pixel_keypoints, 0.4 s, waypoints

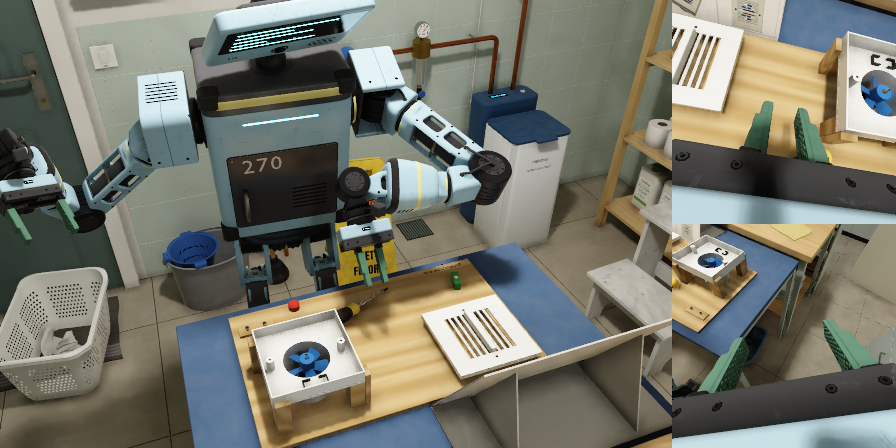R -558 16 1158, 57 79 -22, -59 21 -78, 85. L 85 117 1256, 24 96 -14, -95 20 -22, 26. Base. Camera 988, -3 -81 -59

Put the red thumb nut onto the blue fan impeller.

R208469495254541511216554505 L525501501530585501550578501 B500500500
